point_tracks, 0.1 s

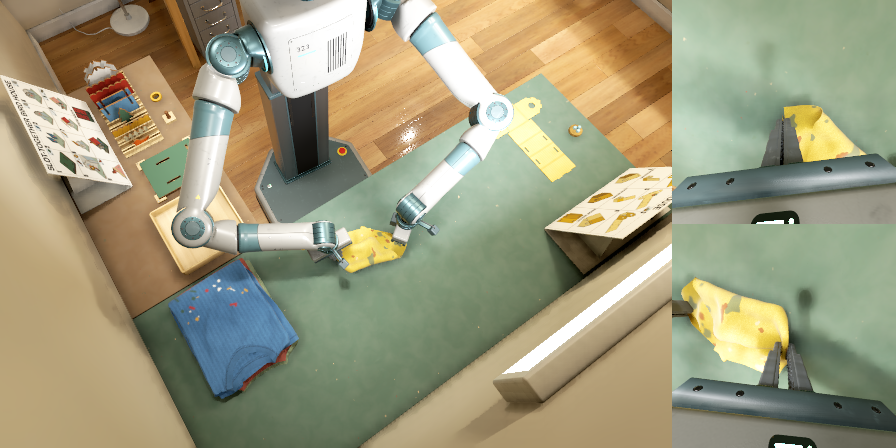R 1 102 1486, 15 27 95, -88 48 0, 12. L 211 47 1518, -1 35 94, -37 87 -33, 2. Base. Camera 1452, 1 -35 -94
0: (329.6, 245.9, 1.372)
1: (339.8, 251.7, 1.486)
2: (331.1, 256.4, 1.486)
10: (403.2, 224.7, 1.406)
11: (396.9, 239.9, 1.515)
12: (399.0, 234.2, 1.522)
base: (0.000, 0.000, 0.000)

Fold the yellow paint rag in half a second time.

0: (329.6, 245.8, 1.372)
1: (341.6, 250.6, 1.486)
2: (329.2, 257.4, 1.486)
10: (403.1, 224.7, 1.406)
11: (396.9, 239.7, 1.515)
12: (398.8, 234.4, 1.522)
